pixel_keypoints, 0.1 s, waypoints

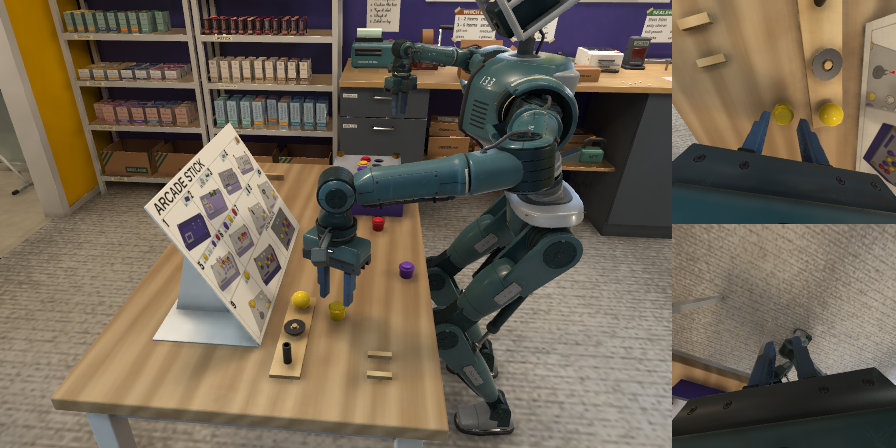R 224 -401 1640, 0 87 49, 85 -26 46, 25. L 1 127 836, 0 87 49, -86 -25 45, 39. Base. Camera 572, 0 -87 -49

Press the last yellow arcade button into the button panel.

R564279500557332500566329500 L500530511487605510513620510 B500500500
